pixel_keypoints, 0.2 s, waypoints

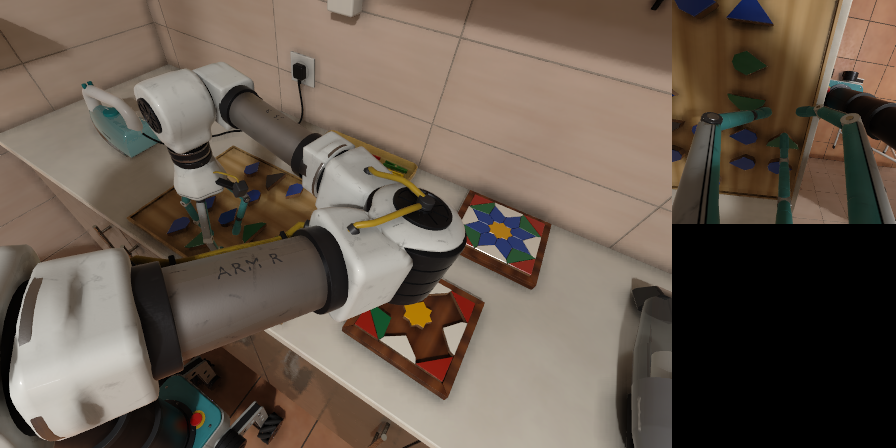R -235 27 655, -5 65 76, -80 43 -41, 43, tips 0 -28 199, 24 14 200, -24 14 200. Base. Camera 598, 5 -64 -76

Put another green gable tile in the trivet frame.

R352451537385502531352520533t500500500i500500500m500500500 B500500500
